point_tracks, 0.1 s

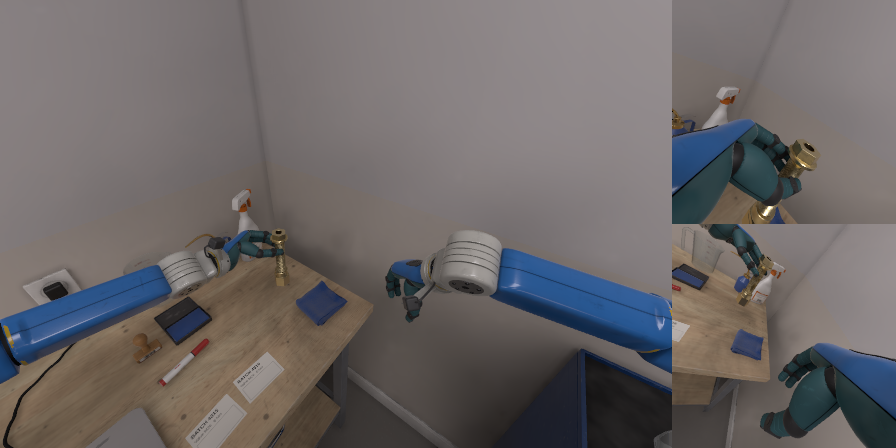R 137 165 544, 0 84 54, -31 -52 80, 50, tips 15 15 124, 21 79 125, 4 79 125. L -148 59 664, 90 15 42, 28 53 -80, 17, tips 15 -29 124, 24 -61 126, 5 -62 125. Base. Head -3 33. Camera 739, 0 -84 -55
0: (409.8, 258.3, 0.479)
1: (409.5, 315.8, 0.516)
2: (392.5, 290.3, 0.572)
3: (0.015, 0.015, 0.124)
4: (0.021, 0.079, 0.125)
5: (0.004, 0.079, 0.125)
10: (226.2, 240.4, 0.613)
11: (277.6, 250.6, 0.649)
12: (276.0, 241.8, 0.678)
13: (0.015, -0.029, 0.124)
14: (0.024, -0.061, 0.126)
15: (0.005, -0.062, 0.125)
base: (0.000, 0.000, 0.000)
head: (-0.051, 0.578)

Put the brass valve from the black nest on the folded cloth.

0: (410.3, 258.5, 0.478)
1: (409.9, 316.2, 0.515)
2: (392.8, 290.5, 0.571)
10: (229.1, 232.7, 0.631)
11: (278.3, 244.7, 0.663)
12: (278.2, 239.4, 0.681)
13: (0.021, -0.061, 0.111)
14: (0.021, -0.043, 0.119)
15: (0.005, -0.048, 0.118)
head: (-0.049, 0.577)
